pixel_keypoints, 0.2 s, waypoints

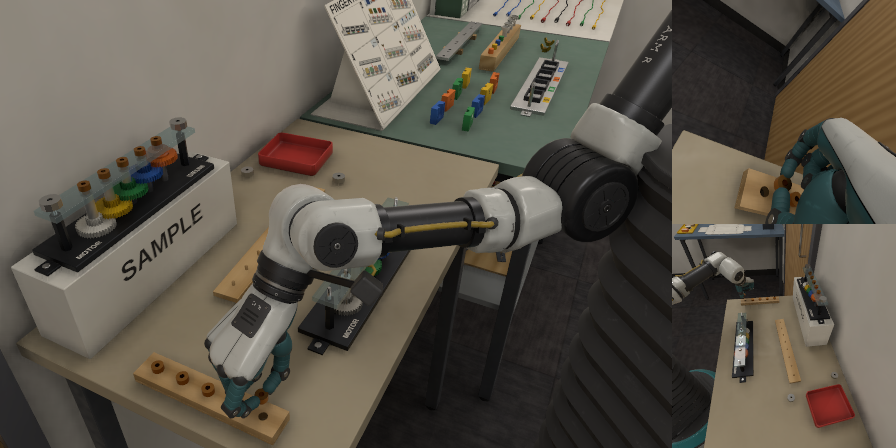R -90 206 665, -1 81 59, -65 45 -62, 4, tips 18 32 106, 19 58 108, 7 45 63, -10 42 56, -22 41 51. Base. Camera 608, 0 -81 -59

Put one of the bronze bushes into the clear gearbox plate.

R412632480427736480415751484t500501499i501494497m500500500r500500500l501499501 B500500500
